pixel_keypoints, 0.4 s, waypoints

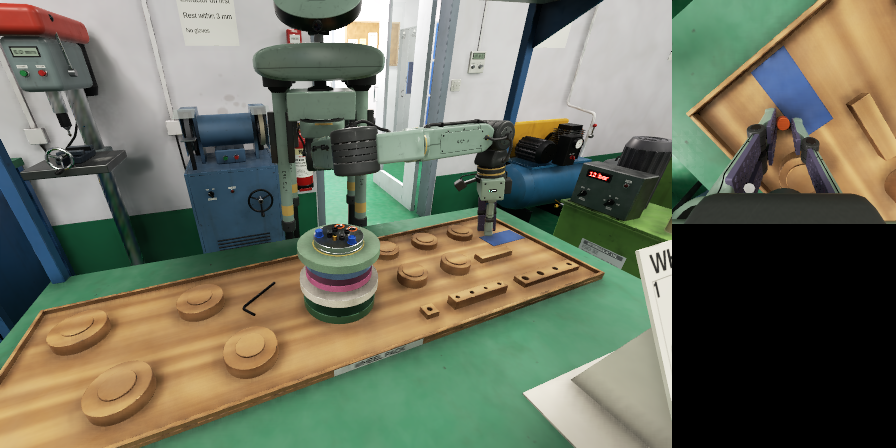R 411 8 825, 15 90 41, -27 44 -86, 19. Base. Camera 418, -1 -89 -45

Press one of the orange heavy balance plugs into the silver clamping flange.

R652441500649500490649506510
